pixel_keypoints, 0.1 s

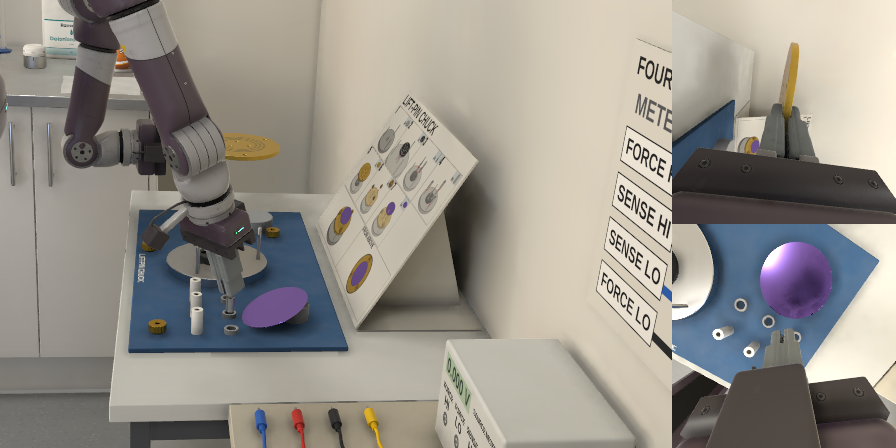R -147 82 1362, 15 81 57, 77 27 -58, 3. L -247 -145 1825, 95 -3 32, 8 -93 -35, 8. Base. Camera 642, 8 -93 -35

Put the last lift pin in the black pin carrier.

R372449528384549526393553529 L303384500368374501368390499 B500500500
